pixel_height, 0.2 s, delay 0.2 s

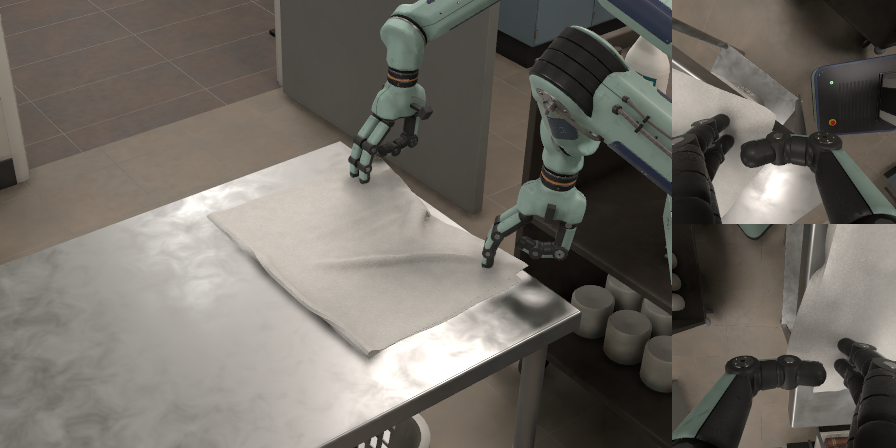R 111 1178 1924, -8 100 -6, -81 -10 -57, 30, tips 0 29 135, 15 80 177, -15 81 177. L 347 1180 1581, -11 99 3, 96 11 -25, 31, tips 0 -28 128, 15 -81 177, -15 -81 177. Camera 1191, 0 57 82, 100 0 0

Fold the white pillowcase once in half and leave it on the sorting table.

R393162009501500498498t500500500i500498501m500497501 L535264008500500498497t500499506i500502501m500502501
